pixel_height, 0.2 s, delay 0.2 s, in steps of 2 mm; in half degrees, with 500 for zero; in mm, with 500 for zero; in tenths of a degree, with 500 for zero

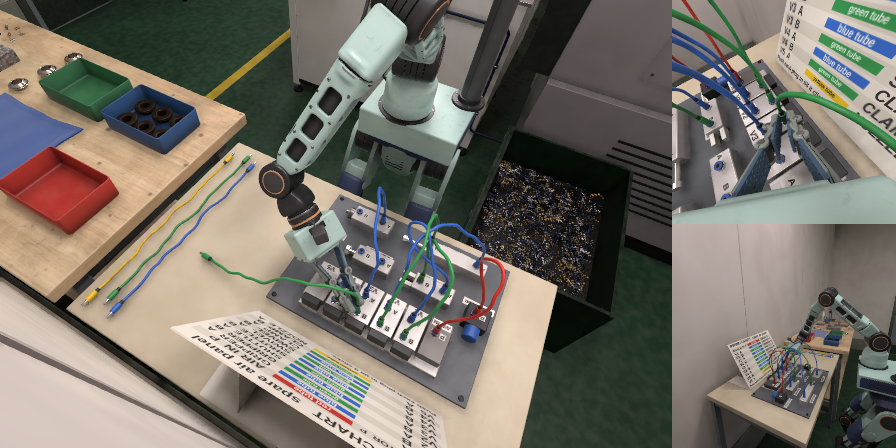R 57 714 315, 49 65 -58, -76 -1 -65, 11. Base. Camera 1651, 3 82 57, 100 -4 0

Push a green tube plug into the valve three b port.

R351297469503500502489
